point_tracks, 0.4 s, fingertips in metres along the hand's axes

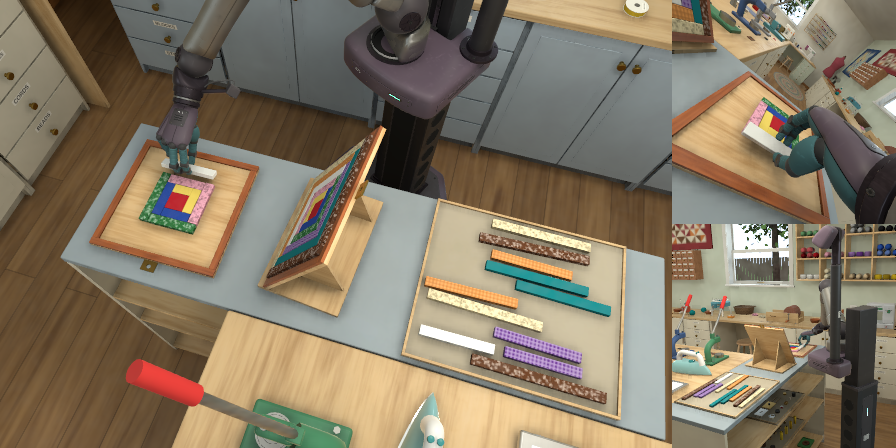R -345 -138 1149, -10 68 72, -26 69 -68, 17, tips 15 31 124, 24 63 125, 6 63 125, -10 43 56, -22 42 51. Base. Camera 1894, 1 -45 -89
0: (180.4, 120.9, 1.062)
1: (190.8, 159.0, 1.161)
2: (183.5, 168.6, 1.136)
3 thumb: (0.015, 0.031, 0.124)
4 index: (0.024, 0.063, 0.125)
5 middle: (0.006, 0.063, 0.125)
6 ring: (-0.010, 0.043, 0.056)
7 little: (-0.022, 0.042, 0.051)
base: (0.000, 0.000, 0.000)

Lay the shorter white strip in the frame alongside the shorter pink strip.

0: (180.4, 121.2, 1.064)
1: (189.2, 161.2, 1.158)
2: (184.8, 166.8, 1.143)
3 thumb: (0.016, 0.043, 0.121)
4 index: (0.023, 0.059, 0.124)
5 middle: (0.006, 0.058, 0.123)
6 ring: (-0.010, 0.044, 0.055)
